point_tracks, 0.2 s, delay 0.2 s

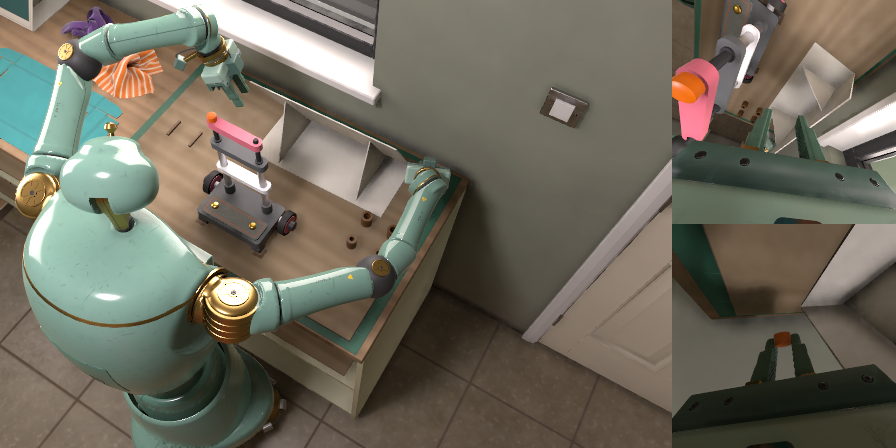R 248 -158 1648, 13 -35 93, -99 -15 8, 21. L -224 -304 1427, 32 53 78, 20 -85 49, 34. Base. Camera 2248, 0 -48 -88
0: (426.6, 177.4, 1.537)
1: (433.5, 166.1, 1.647)
2: (418.6, 164.0, 1.650)
10: (215.5, 56.1, 1.332)
11: (243.0, 85.6, 1.440)
12: (236.6, 102.6, 1.414)
base: (0.000, 0.000, 0.000)

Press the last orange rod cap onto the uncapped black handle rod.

0: (421.6, 183.9, 1.448)
1: (419.5, 170.2, 1.560)
2: (411.7, 170.1, 1.560)
10: (215.4, 56.2, 1.332)
11: (242.9, 85.7, 1.439)
12: (236.5, 102.8, 1.413)
